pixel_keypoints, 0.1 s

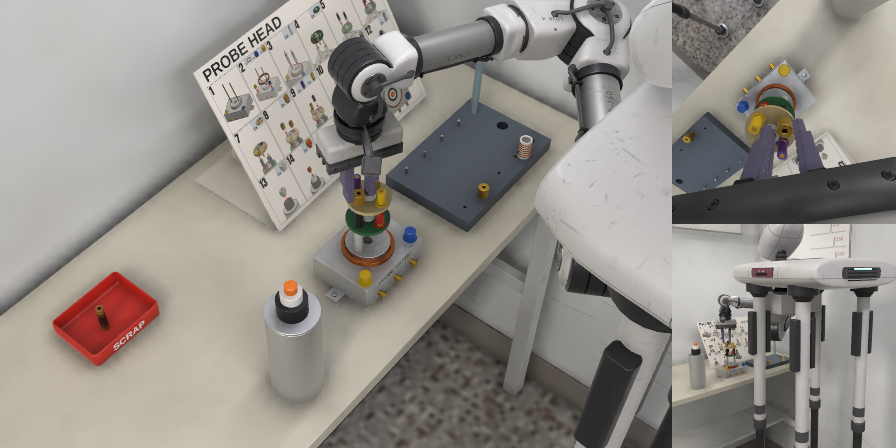R 34 -50 1448, 1 65 76, -92 30 -24, 23. Base. Camera 1258, -1 -65 -76

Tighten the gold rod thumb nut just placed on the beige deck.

R522357500531434504514460496
